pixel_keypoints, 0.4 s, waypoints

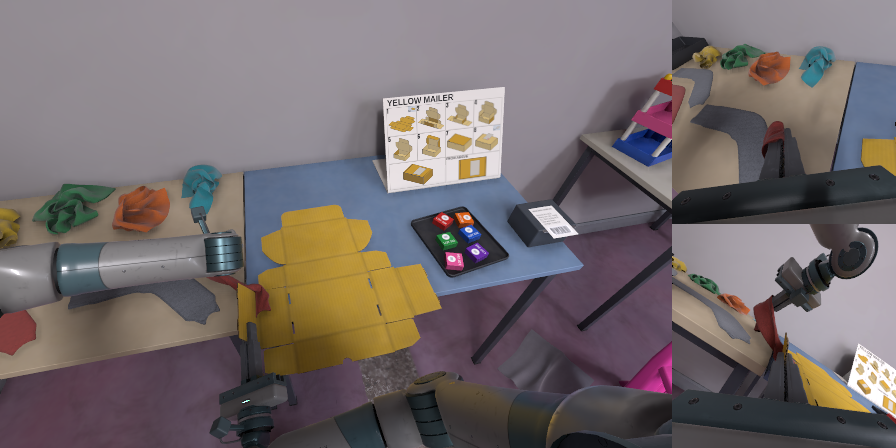R -196 238 732, -23 -74 63, 88 -43 -19, 2. L -342 73 809, -52 7 85, 72 -49 49, 3. Base. Camera 1513, 0 -69 -73

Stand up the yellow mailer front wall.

R410746512407666519408662512 L372542500366540498360545502 B500500500
